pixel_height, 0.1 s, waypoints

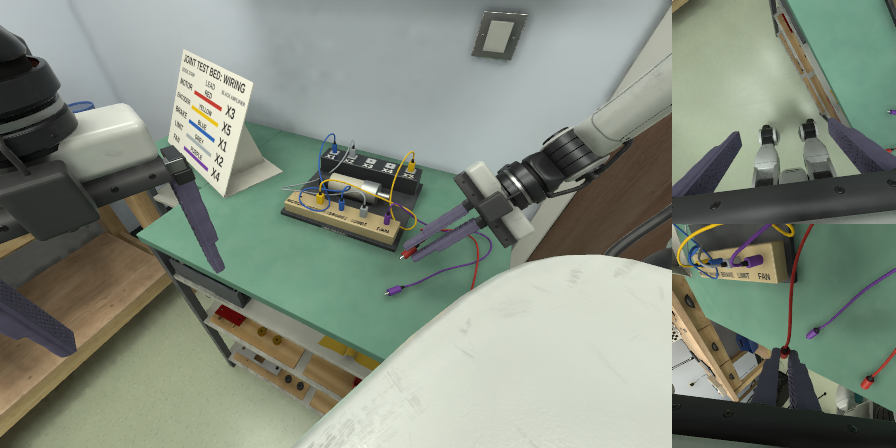R 138 381 332, -73 68 -8, 59 56 -58, 13. L -188 246 156, 0 100 0, 76 0 65, 128. Base. Head -40 44. Camera 490, 0 69 72, 100 0 0

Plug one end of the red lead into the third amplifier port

R409227125527514503487 L145293245500500500500 B500500500 E501500
